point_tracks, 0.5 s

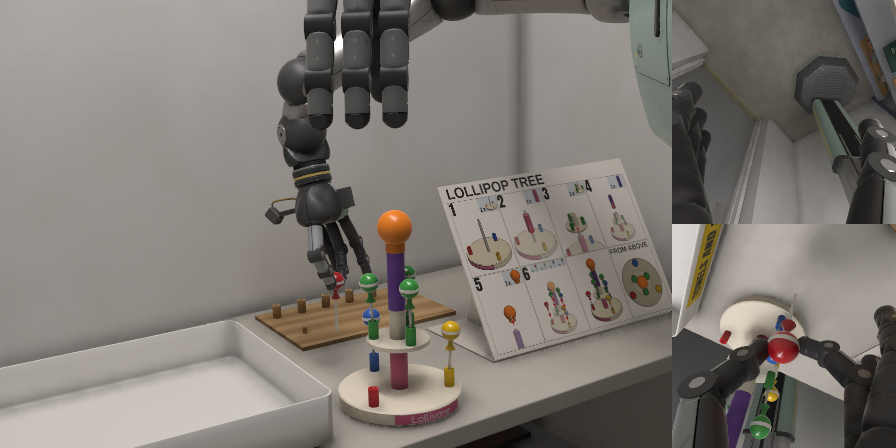R -2 82 1404, 22 98 -2, 39 -7 92, 20, tips 0 -20 145, 23 80 145, 0 18 146, -23 77 145. L 24 -92 621, 5 97 23, 15 -24 96, 126, tips 0 76 145, 23 -74 147, 0 -74 147, -23 -74 147. Base. Camera 562, -4 -97 -23
0: (316.9, 200.9, 1.406)
1: (328.8, 277.6, 1.385)
2: (338.9, 274.4, 1.422)
3: (0.000, -0.020, 0.145)
4: (0.023, 0.080, 0.145)
5: (0.000, 0.018, 0.146)
6: (-0.023, 0.077, 0.145)
10: (363.2, -93.4, 0.593)
11: (381.1, 81.1, 0.691)
12: (356.1, 101.5, 0.551)
13: (0.000, 0.076, 0.145)
14: (0.023, -0.074, 0.147)
15: (0.000, -0.074, 0.147)
16: (-0.023, -0.074, 0.147)
base: (0.000, 0.000, 0.000)

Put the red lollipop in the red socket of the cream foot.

0: (306.4, 212.2, 1.331)
1: (330.3, 290.5, 1.326)
2: (331.0, 288.0, 1.351)
3: (0.000, -0.007, 0.140)
4: (0.023, 0.079, 0.145)
5: (0.000, 0.000, 0.139)
10: (363.5, -93.1, 0.593)
11: (381.1, 81.4, 0.691)
12: (356.2, 101.9, 0.551)
